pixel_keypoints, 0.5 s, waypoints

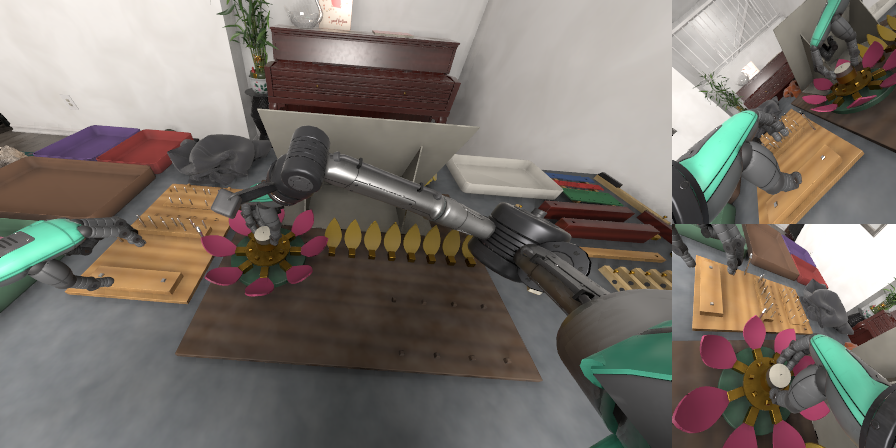R -140 17 447, -8 72 69, -74 -50 44, 35, tips 15 22 125, 24 73 125, 6 70 124, -10 43 56, -22 42 51. L -367 61 379, 10 37 92, -36 88 -31, 58, tips 15 -10 124, 24 -84 125, 6 -83 126, -10 -41 66, -21 -39 60. Base. Camera 429, 6 -71 -70

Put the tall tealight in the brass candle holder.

R420437506441526496419500511t500494500i499506500m500512502r500498506l501496505 L185519500267587498300519502t500500500i500499500m500500500r500500500l500499499 B500500500
